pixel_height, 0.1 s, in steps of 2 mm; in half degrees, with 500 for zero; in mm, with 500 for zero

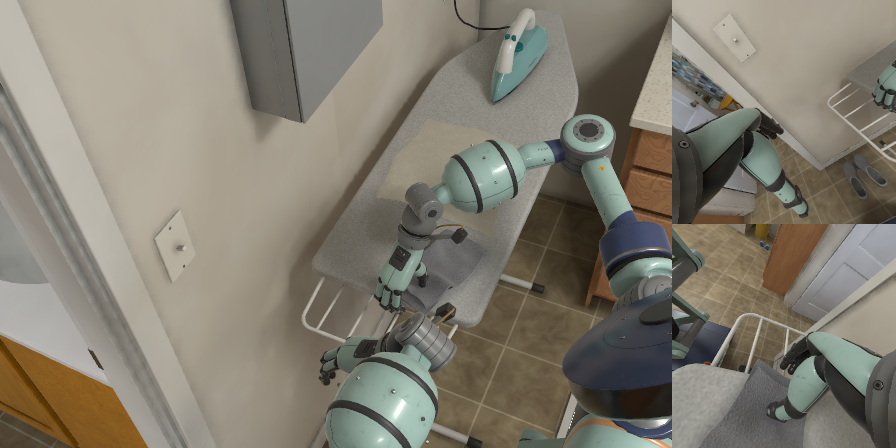R 49 1205 895, 16 98 15, -70 22 -68, 54, tips 15 10 124, 21 79 125, 4 80 125, -13 80 121. L -36 1036 608, 0 100 0, 89 0 -46, 96, tips 15 12 123, 21 -106 124, 4 -106 125, -13 -107 122. Camera 2097, -6 74 67, 100 8 0

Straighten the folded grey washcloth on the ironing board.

R409295444503500497499t501502500i500499500m500500500r500500500 L367379530
